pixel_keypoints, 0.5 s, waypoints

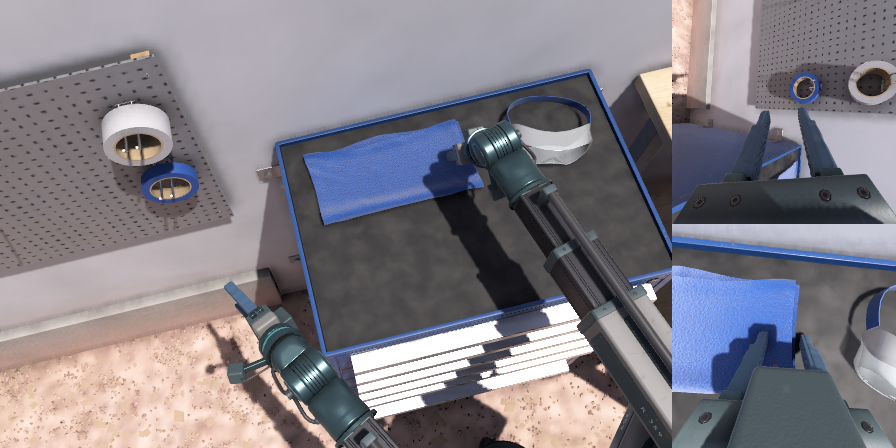R 254 -141 1380, -5 -5 100, 97 -23 3, 42. L -170 127 1189, -55 -40 73, -30 -72 -62, 36. Camera 1250, -7 -39 -92

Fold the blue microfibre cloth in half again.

R639386503610401503640390503 L434663500394592500407624500
